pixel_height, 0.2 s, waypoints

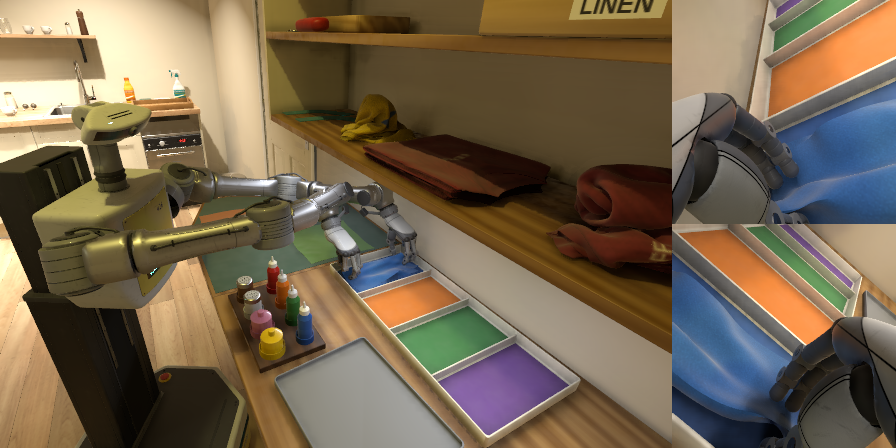R 52 670 969, 4 100 -6, 58 -7 -81, 31, tips 15 27 134, 25 74 135, 7 74 135, -11 44 71. L 230 671 1056, 5 100 -5, -71 7 70, 30, tips 15 -27 134, 25 -74 136, 7 -74 135, -11 -43 71. Base. Camera 699, 1 46 89, 100 -2 0

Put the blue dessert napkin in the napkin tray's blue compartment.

R348268036t500499500i500500500m500500500r500499500 L399254035500500500501t500501500i500500500m500500500r500500500 B500500500
